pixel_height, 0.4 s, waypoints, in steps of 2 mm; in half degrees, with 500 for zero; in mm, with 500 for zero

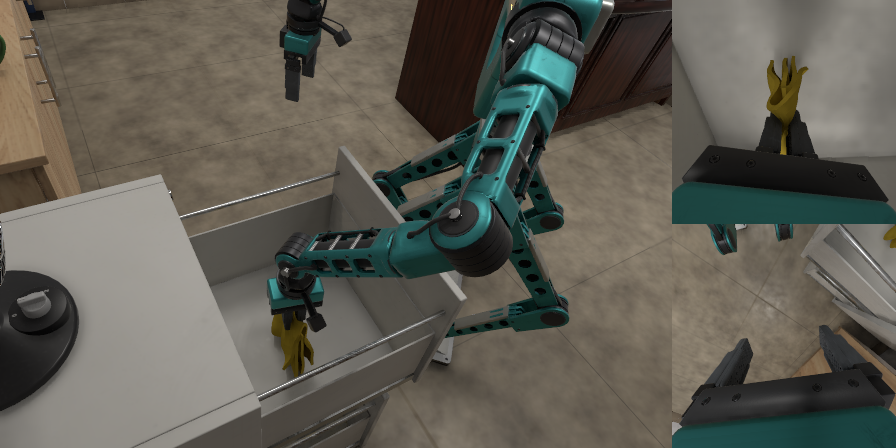R -13 576 921, 0 100 0, -28 0 -96, 94. L 7 828 479, 0 100 0, -96 0 -27, 13. Camera 1326, 8 74 66, 99 -11 0

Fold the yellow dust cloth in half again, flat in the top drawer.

L290319249499500501498
